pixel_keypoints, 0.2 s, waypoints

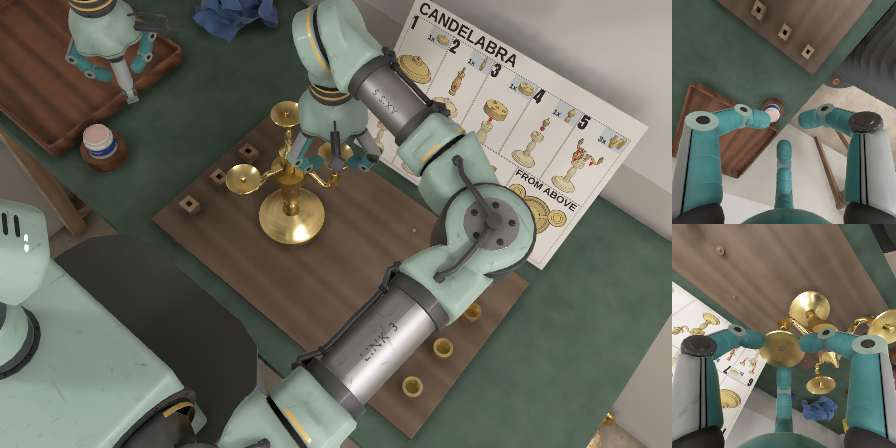R -4 -99 927, 0 47 88, -89 -39 21, 42, tips 0 -31 135, 23 13 131, -25 15 133. L -312 -212 941, -3 47 88, 41 81 -42, 35, tips 0 25 132, 22 -12 132, -22 -12 132. Base. Camera 1011, 3 -47 -88

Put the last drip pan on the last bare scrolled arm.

R493346514511429513482413511t500502499i490497494m509498496 L266196500295304501286268499t500500499i500500499m500500500 B500500500
